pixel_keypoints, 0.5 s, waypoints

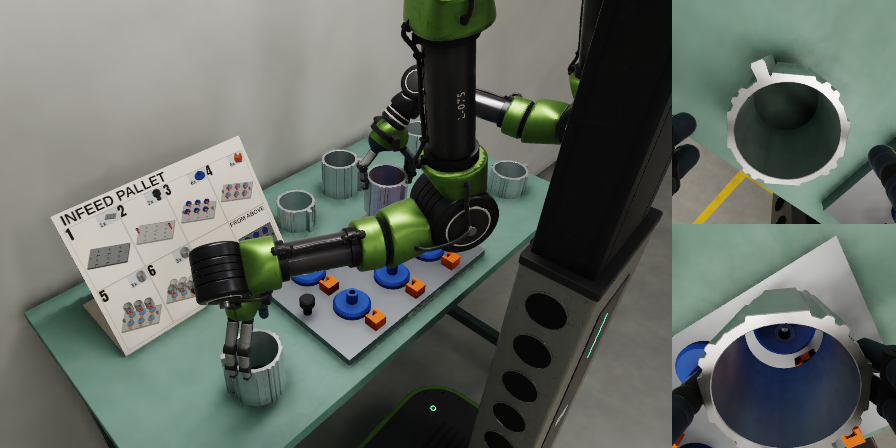R 117 -104 1269, 1 78 62, 94 -21 26, 88, tips 0 -52 145, 12 53 147, -12 53 147. L -143 198 931, 0 78 62, 20 -61 77, 113, tips 0 66 145, 12 -65 147, -12 -64 147. Base. Camera 864, 0 -78 -62

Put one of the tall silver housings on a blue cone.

R551380513530451514565440511t500526498i500478499m500478499 L408597500427630498403716502t500500500i500501500m500500500 B500500500
